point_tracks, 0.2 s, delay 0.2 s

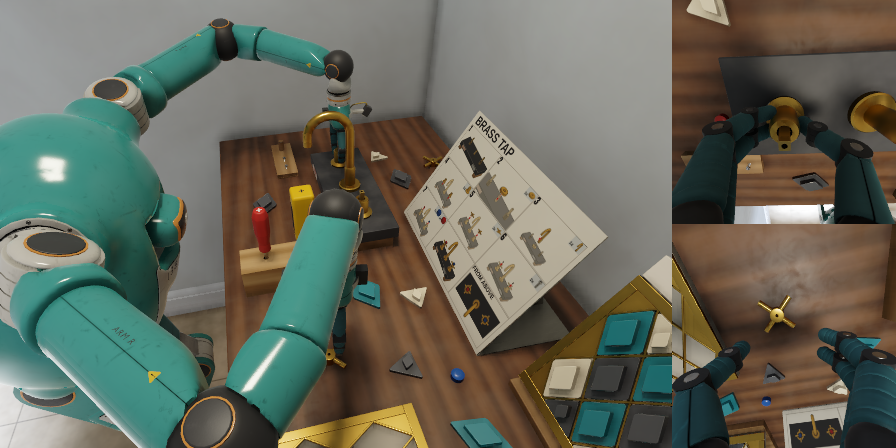R 3 166 719, 2 76 65, -4 -65 76, 75, tips 0 -47 145, 12 45 146, -12 46 146. L 11 -189 1142, 3 76 65, 13 65 -75, 21, tips 0 22 145, 12 -16 146, -12 -17 146. Base. Camera 692, -2 -76 -65
0: (336.0, 273.1, 0.641)
1: (338.2, 346.0, 0.683)
2: (335.9, 299.1, 0.755)
3: (0.000, -0.047, 0.145)
4: (0.012, 0.045, 0.146)
5: (-0.012, 0.046, 0.146)
10: (338.2, 111.0, 1.063)
11: (340.2, 156.6, 1.126)
12: (338.0, 148.6, 1.157)
13: (0.000, 0.022, 0.145)
14: (0.012, -0.016, 0.146)
15: (-0.012, -0.017, 0.146)
base: (0.000, 0.000, 0.000)

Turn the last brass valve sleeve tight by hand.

0: (335.9, 273.2, 0.641)
1: (338.1, 346.1, 0.683)
2: (335.8, 299.1, 0.755)
10: (337.6, 111.1, 1.063)
11: (338.9, 155.2, 1.131)
12: (338.3, 150.0, 1.151)
13: (0.000, -0.004, 0.133)
14: (0.012, 0.003, 0.138)
15: (-0.012, 0.002, 0.138)
